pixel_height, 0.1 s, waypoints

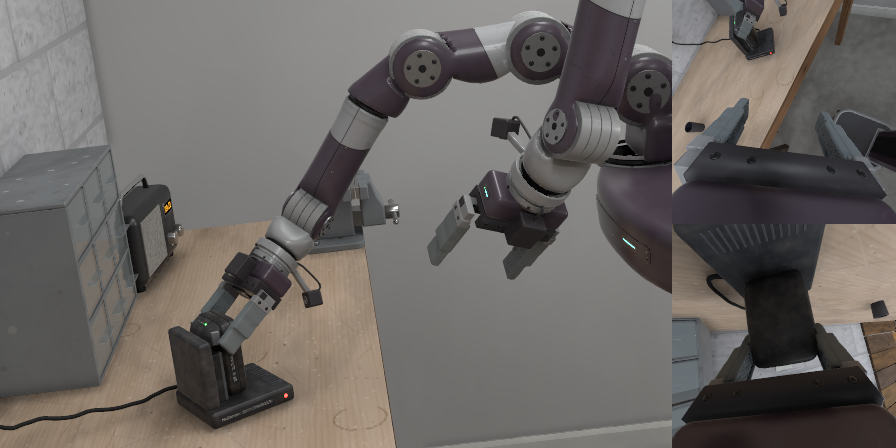R -240 587 1484, -66 60 -45, 55 -2 -84, 78. L 116 435 1255, -50 73 47, 87 38 32, 94. Camera 699, -3 29 96, 99 11 0

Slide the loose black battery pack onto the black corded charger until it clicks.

R215332115501499500490 L475256265500500500500
